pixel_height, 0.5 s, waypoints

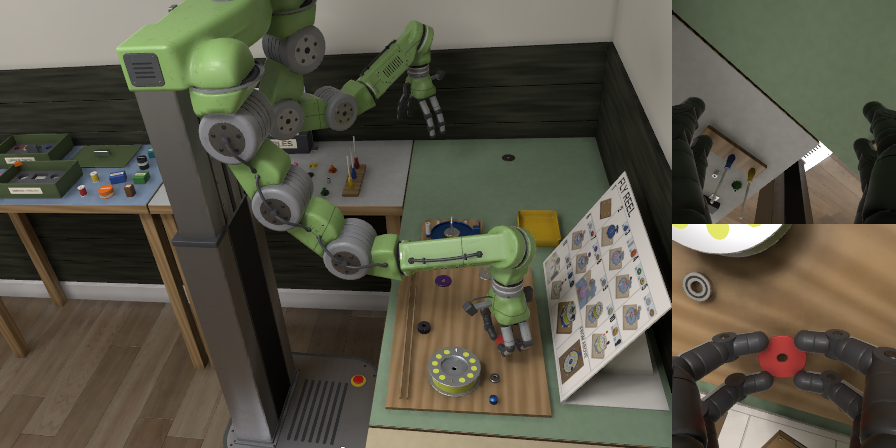R 237 1014 939, 0 100 0, -26 1 97, 18, tips 18 -19 131, 18 16 131, -18 15 131, -18 -17 131. L 146 862 1669, 0 100 0, 54 0 -84, 126, tips 18 74 147, 18 -74 147, -18 -74 147, -18 74 147. Base. Camera 1041, -7 58 81, 99 12 0

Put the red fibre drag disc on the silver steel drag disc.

R475272055500500500485t500503499i500495498m500495498r500506498 L420122179 B500500500
